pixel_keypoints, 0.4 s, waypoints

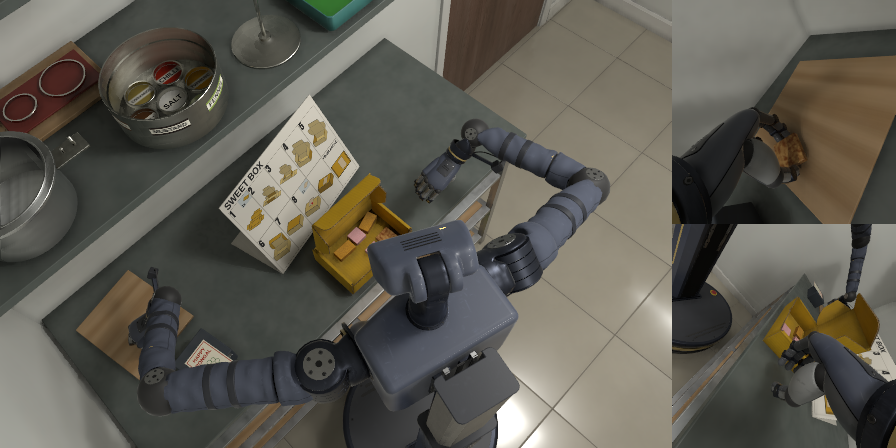R 274 -88 1670, -15 36 92, -66 66 -37, 27, tips 15 26 124, 21 68 125, 4 68 125, -13 68 121, -27 70 109. L -504 304 1626, 8 45 89, 92 -38 11, 44, tips 15 -15 124, 24 -74 125, 6 -74 125, -10 -40 60, -21 -39 54. Base. Camera 2392, -9 -45 -89

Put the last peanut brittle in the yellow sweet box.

R609425500600445500590460500t500499500i500500500m500500500r500500500l500500500 L298639489324654489307665490t500492499i499504499m500504499r500499497l500499499
